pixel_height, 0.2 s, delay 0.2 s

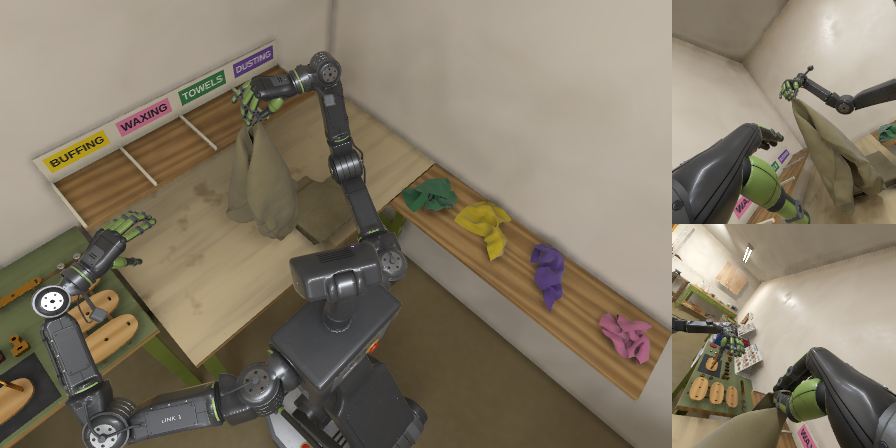R -160 716 754, -56 79 -25, -72 -62 -32, 0, tips 15 39 124, 21 50 125, 5 49 127, -12 47 122, -28 86 110. L -403 879 494, 41 65 64, -35 76 -55, 96, tips 15 12 123, 21 -106 124, 4 -106 125, -13 -107 122, -28 -104 102. Base. Camera 1318, 6 84 54, 100 -7 0

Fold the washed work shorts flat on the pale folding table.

R249120603500497500500t505536480i497478489m500486492r500500500l500501500 L142240441500500500500 B500500500
